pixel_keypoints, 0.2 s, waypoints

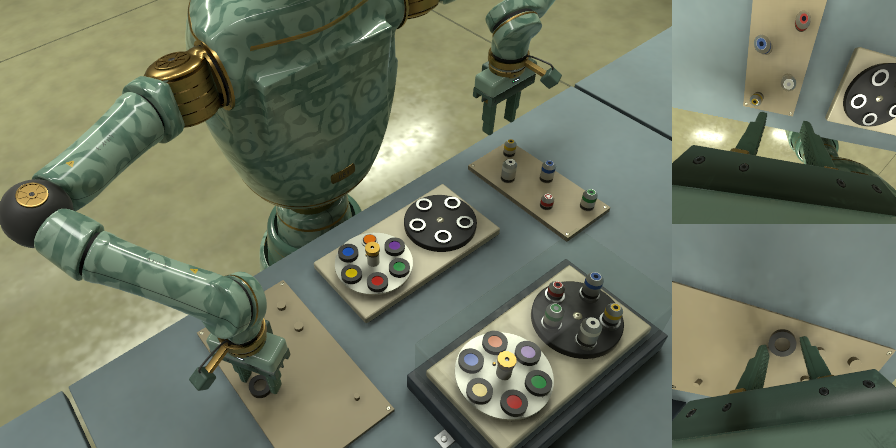R -120 246 990, 9 67 74, -91 -25 33, 44. L 312 -197 1193, 8 66 74, -81 48 -34, 47. Camera 1764, -8 -67 -74

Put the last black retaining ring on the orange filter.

R409671501441740501407721501 L668266500648358499673334500
